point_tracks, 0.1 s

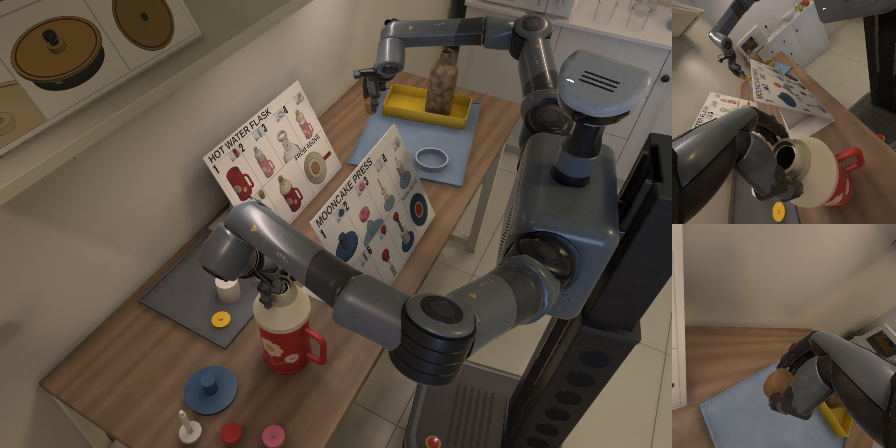R 106 -365 1572, 0 71 71, -18 -70 69, 32, tips 17 21 123, 26 69 125, 6 68 124, -14 43 56. L -111 123 1024, 0 71 70, -44 63 -64, 62, tips 17 -7 123, 27 -86 125, 6 -85 125, -13 -41 64. Base. Camera 1055, 0 -71 -71
0: (372.7, 63.5, 1.487)
1: (372.6, 105.2, 1.554)
2: (368.7, 95.9, 1.590)
3: (0.017, 0.021, 0.123)
4: (0.026, 0.069, 0.125)
5: (0.006, 0.068, 0.124)
6: (-0.014, 0.043, 0.056)
10: (272.5, 244.3, 0.940)
11: (266.9, 301.8, 0.998)
12: (288.2, 271.9, 1.050)
13: (0.017, -0.007, 0.123)
14: (0.027, -0.086, 0.125)
15: (0.006, -0.085, 0.125)
16: (-0.013, -0.041, 0.064)
base: (0.000, 0.000, 0.000)

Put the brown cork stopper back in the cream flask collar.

0: (372.8, 63.7, 1.488)
1: (372.1, 104.0, 1.561)
2: (369.3, 97.5, 1.586)
3: (0.019, 0.041, 0.118)
4: (0.024, 0.058, 0.122)
5: (0.006, 0.061, 0.121)
6: (-0.013, 0.042, 0.057)
10: (273.0, 244.1, 0.940)
11: (276.3, 303.1, 0.996)
12: (279.5, 270.2, 1.053)
13: (0.016, -0.007, 0.123)
14: (0.027, -0.086, 0.124)
16: (-0.013, -0.041, 0.066)
